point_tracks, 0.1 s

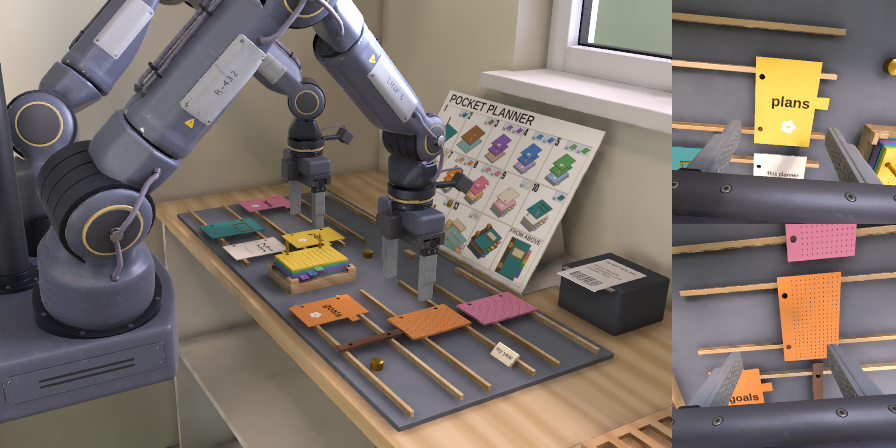R 107 85 1128, -1 94 35, 49 31 -82, 83. L -57 -17 1431, -1 94 35, 48 31 -82, 83. Base. Camera 552, 1 -94 -35
0: (409.6, 203.6, 1.086)
1: (387.4, 267.0, 1.170)
2: (426.1, 292.3, 1.086)
10: (305.2, 152.9, 1.390)
11: (317.8, 222.2, 1.389)
12: (293.5, 206.0, 1.474)
base: (0.000, 0.000, 0.000)

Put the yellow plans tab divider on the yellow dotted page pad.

0: (424.1, 214.7, 1.069)
1: (400.8, 278.3, 1.153)
2: (441.2, 304.8, 1.068)
10: (305.1, 152.8, 1.390)
11: (317.7, 222.2, 1.389)
12: (293.5, 206.0, 1.474)
